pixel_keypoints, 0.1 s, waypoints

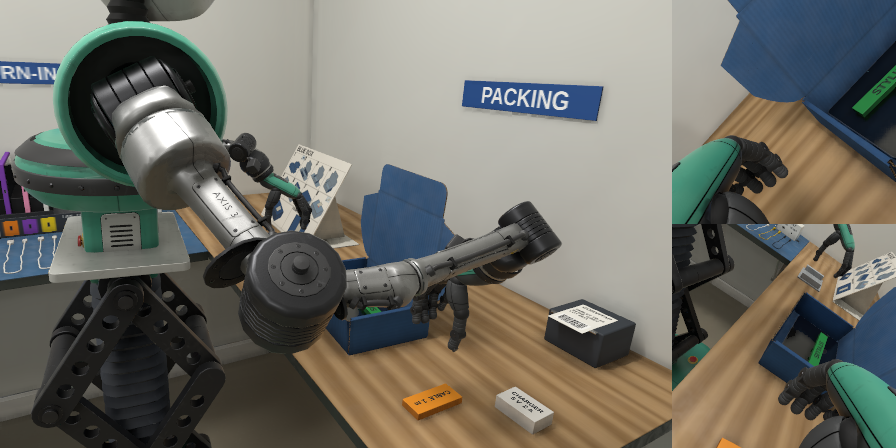R 156 162 746, -15 95 28, -46 -32 83, 65, tips 15 7 125, 21 87 126, 4 87 125, -12 88 122, -27 89 109. L -127 2 1222, -4 95 30, -97 3 -22, 73, tips 15 -3 125, 21 -91 125, 4 -91 126, -12 -91 122, -27 -93 108. Base. Camera 524, 4 -95 -30

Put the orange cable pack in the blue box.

R614546502617675499580632504t500499500i500500500r500500500 L450431501434500501466499500t500499500i500501501m500501500r500501500l500500500 B502492522
